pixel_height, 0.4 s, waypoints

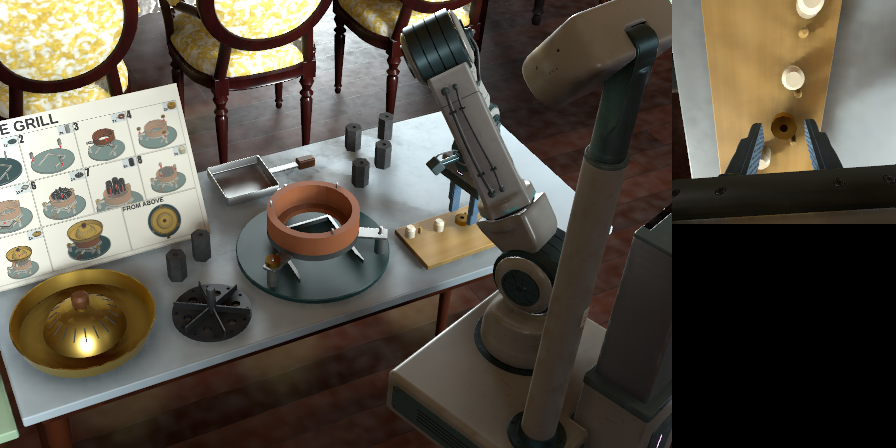R 292 1217 1536, 0 100 -1, -60 1 80, 42. Base. Camera 1259, 2 63 77, 100 -3 0

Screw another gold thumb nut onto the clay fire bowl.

R460217026501499500500
